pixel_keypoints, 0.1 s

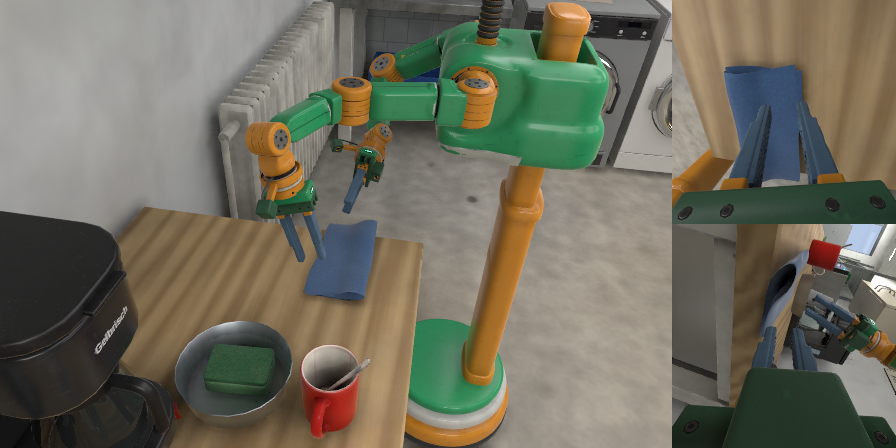R 27 -43 1101, -32 72 -61, 10 -62 -78, 17. L -45 52 922, 26 80 54, -95 12 28, 28. Camera 1516, 1 -80 -60

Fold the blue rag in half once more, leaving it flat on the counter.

R535393519517454519520438520 L466446495466532497492528503
